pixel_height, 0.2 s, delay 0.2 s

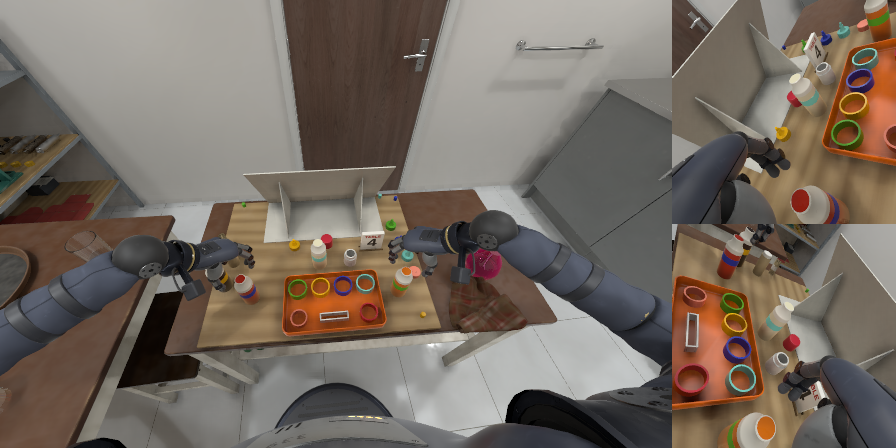R 184 537 311, 1 100 0, -84 1 55, 66, tips 15 6 124, 24 87 125, 7 87 125, -10 40 66, -22 39 60. L -247 541 288, -1 100 -1, -61 -1 -80, 65, tips 15 -6 125, 24 -87 126, 6 -87 125, -10 -41 66, -21 -39 60. Base. Camera 702, 0 77 64, 100 0 0

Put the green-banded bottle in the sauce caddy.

R406269134500501501500t500500500i500500500m500499500r500500500l500500500 L234273160500500500501t500500500i500500500m500500500r500500500l500500500 B500500500
